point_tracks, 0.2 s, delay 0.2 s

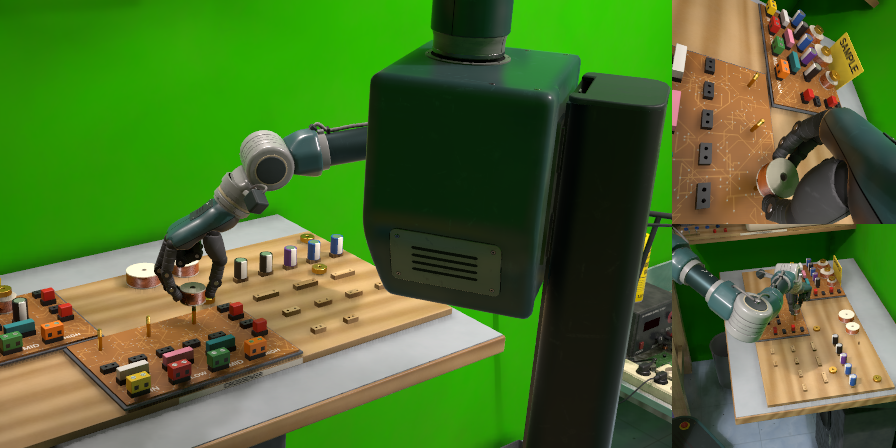R -210 97 1471, -5 93 36, -99 0 -13, 31, tips 15 23 124, 23 69 125, 6 69 125, -10 43 56, -22 42 51. Base. Camera 705, 4 -93 -36
0: (191.5, 212.2, 1.429)
1: (209.3, 288.8, 1.475)
2: (174.3, 289.1, 1.468)
3: (0.015, 0.023, 0.124)
4: (0.023, 0.069, 0.125)
5: (0.006, 0.069, 0.125)
6: (-0.010, 0.043, 0.056)
7: (-0.022, 0.042, 0.051)
base: (0.000, 0.000, 0.000)

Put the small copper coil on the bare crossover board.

0: (192.1, 217.9, 1.432)
1: (205.4, 293.8, 1.478)
2: (180.5, 294.2, 1.474)
3: (0.015, 0.040, 0.120)
4: (0.022, 0.062, 0.123)
5: (0.005, 0.060, 0.122)
7: (-0.021, 0.041, 0.051)
